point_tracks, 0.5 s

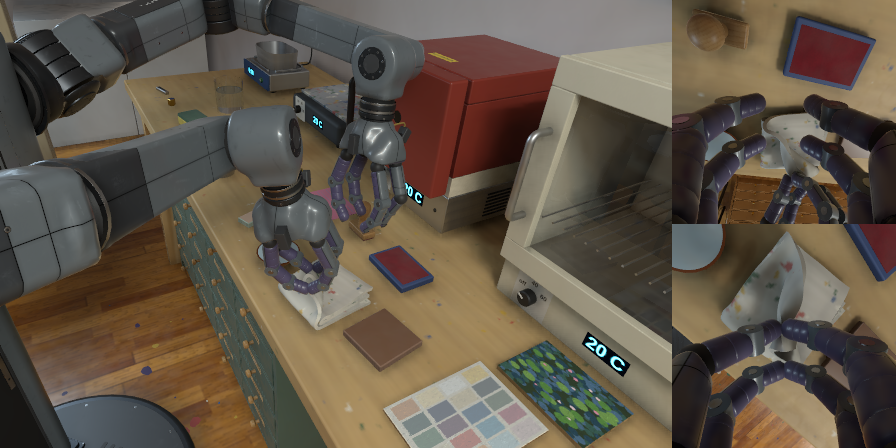R -41 85 764, 17 72 67, 97 -1 -23, 0, tips 22 -10 173, 22 7 172, -22 6 172, -22 -6 172. L 50 -16 849, -9 89 44, 67 38 -64, 34, tips 22 27 176, 22 -26 176, -22 -27 176, -22 26 176. Camera 568, 5 -83 -56
0: (293.3, 222.3, 0.684)
1: (304.0, 275.3, 0.767)
2: (315.9, 275.5, 0.762)
3: (0.022, -0.010, 0.173)
4: (0.022, 0.007, 0.172)
5: (-0.022, 0.006, 0.172)
6: (-0.022, -0.006, 0.172)
10: (370.8, 150.4, 0.796)
11: (373.4, 219.9, 0.832)
12: (352.3, 208.9, 0.866)
13: (0.022, 0.027, 0.176)
14: (0.022, -0.026, 0.176)
15: (-0.022, -0.027, 0.176)
16: (-0.022, 0.026, 0.176)

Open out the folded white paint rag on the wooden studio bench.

0: (240.4, 216.4, 0.717)
1: (273.2, 270.2, 0.787)
2: (280.3, 272.8, 0.772)
3: (0.022, 0.013, 0.161)
4: (0.022, -0.025, 0.153)
5: (-0.022, -0.023, 0.154)
6: (-0.022, 0.023, 0.154)
10: (379.2, 182.2, 0.764)
11: (371.2, 254.3, 0.792)
12: (348.6, 240.0, 0.824)
14: (0.022, -0.027, 0.176)
16: (-0.022, 0.027, 0.176)
